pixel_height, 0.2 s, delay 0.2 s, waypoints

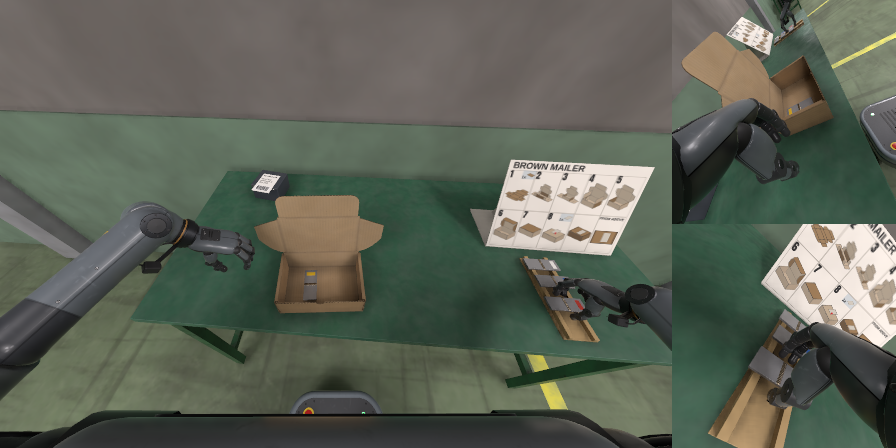R 669 637 252, 0 100 1, 8 -1 100, 52, tips 17 12 124, 27 81 125, 6 81 124, -13 40 67. L -270 522 310, 0 100 0, -96 0 -28, 40, tips 16 -18 124, 26 -75 125, 6 -75 124, -15 -75 121. Base. Head 0 49. Camera 667, 0 75 66, 100 0 0

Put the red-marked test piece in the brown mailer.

R566303025500500501501t500500500i500500500m500500500r500500500 L234264144500500500501t500500500i500500499m500499501r500501500 B500500500 E499500
